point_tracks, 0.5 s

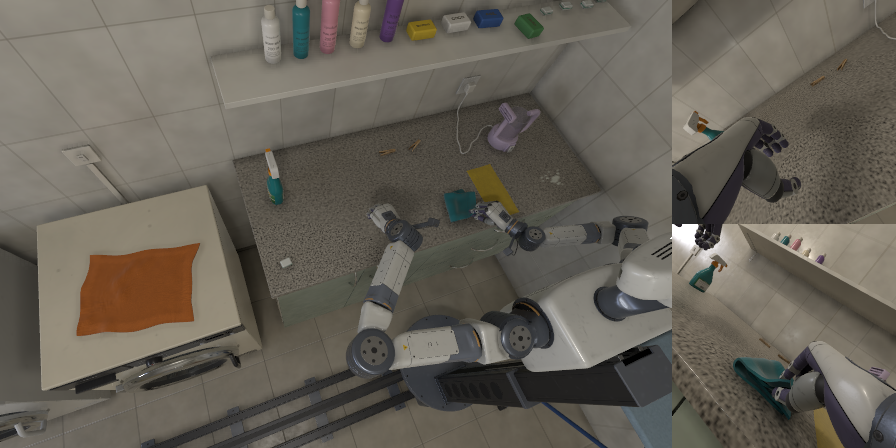R 527 -45 1362, -54 -13 83, -46 -78 -43, 0, tips 16 36 125, 16 53 126, 6 44 69, -9 40 61, -21 40 55. L 161 -2 1166, -2 32 95, 33 90 -29, 47, tips 15 -15 125, 21 -78 125, 4 -78 125, -13 -78 122, -28 -80 109. Base. Camera 1196, 10 -42 -90
0: (500.8, 214.9, 1.262)
1: (472.6, 213.3, 1.366)
2: (471.1, 209.2, 1.358)
3: (0.016, 0.036, 0.125)
4: (0.016, 0.053, 0.126)
5: (0.006, 0.044, 0.069)
6: (-0.009, 0.040, 0.061)
7: (-0.021, 0.040, 0.055)
10: (390.2, 209.5, 1.052)
11: (387.7, 231.6, 1.156)
12: (380.2, 213.2, 1.175)
13: (0.015, -0.015, 0.125)
14: (0.021, -0.078, 0.125)
15: (0.004, -0.078, 0.125)
16: (-0.013, -0.078, 0.122)
17: (-0.028, -0.080, 0.109)
base: (0.000, 0.000, 0.000)

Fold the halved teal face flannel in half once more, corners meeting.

0: (500.7, 208.9, 1.265)
1: (472.6, 207.9, 1.369)
2: (471.0, 203.7, 1.361)
3: (0.020, 0.071, 0.108)
4: (0.024, 0.018, 0.106)
5: (0.006, 0.044, 0.064)
6: (-0.010, 0.040, 0.057)
7: (-0.021, 0.041, 0.052)
10: (390.2, 209.5, 1.052)
11: (387.8, 231.6, 1.156)
12: (380.2, 213.2, 1.176)
